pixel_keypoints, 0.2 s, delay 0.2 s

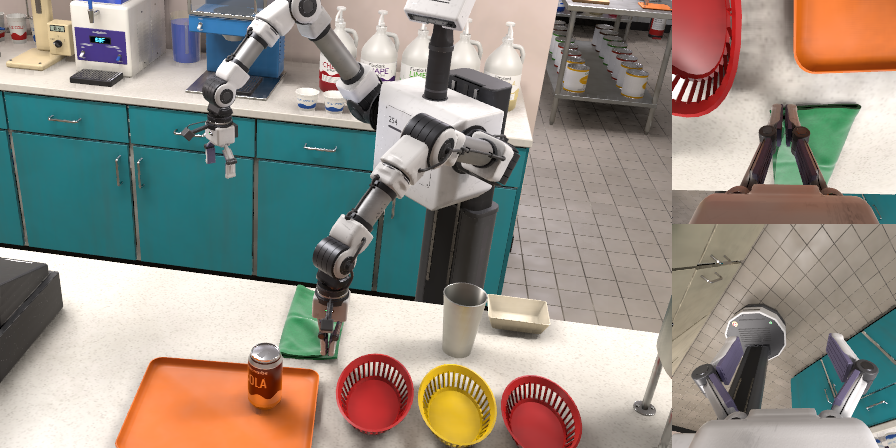R -311 -145 2052, -6 88 47, -59 -41 69, 96. L -17 258 1599, -6 88 47, -99 -12 8, 3. Camera 1904, 6 -88 -47

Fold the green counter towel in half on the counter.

R384356500395430500374407500 L498623507491692507498694507
